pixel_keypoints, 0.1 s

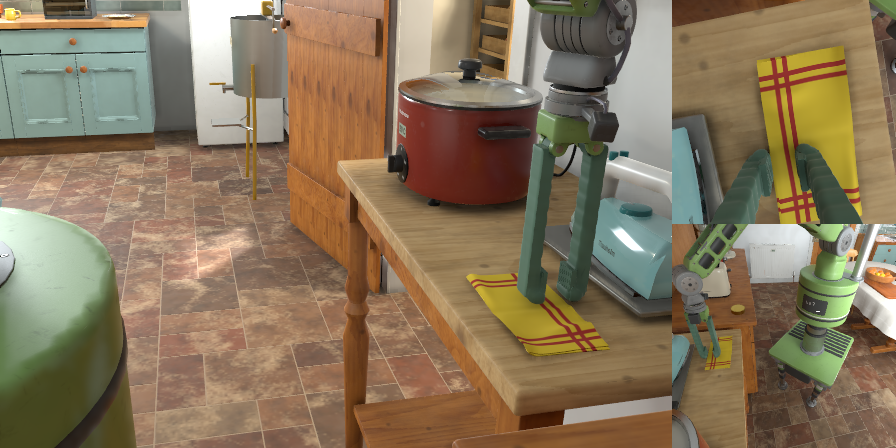R 272 74 871, -1 93 36, -99 5 -15, 27. Camera 1287, 1 -93 -36

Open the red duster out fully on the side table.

R725457502731589502696592502
